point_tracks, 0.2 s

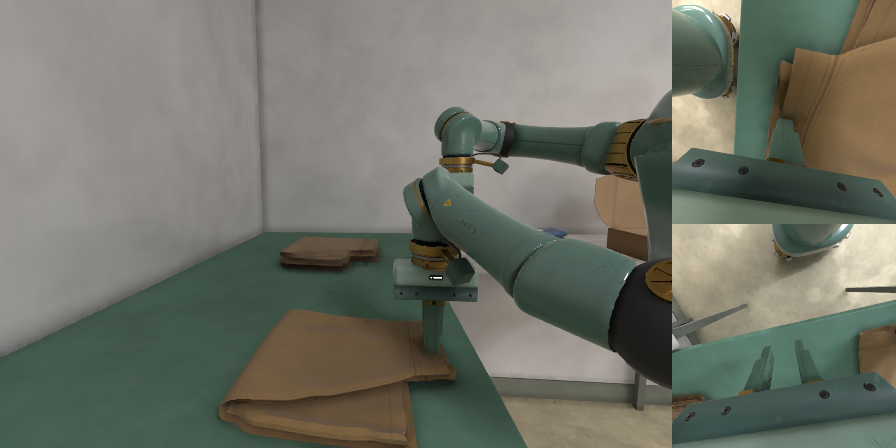R 250 14 786, 1 99 12, -12 12 -98, 30. L 139 174 544, 1 99 16, -99 -1 13, 0. Base. Camera 259, -1 -99 -12
0: (455.4, 172.4, 0.772)
1: (451.5, 228.2, 0.811)
2: (456.1, 231.6, 0.762)
10: (433.1, 262.2, 0.525)
11: (423.7, 341.8, 0.545)
12: (437.8, 342.5, 0.542)
base: (0.000, 0.000, 0.000)

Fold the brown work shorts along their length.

0: (455.2, 172.5, 0.771)
1: (451.3, 228.3, 0.811)
2: (455.9, 231.7, 0.762)
10: (433.1, 264.7, 0.525)
11: (423.8, 344.1, 0.546)
12: (438.1, 344.8, 0.543)
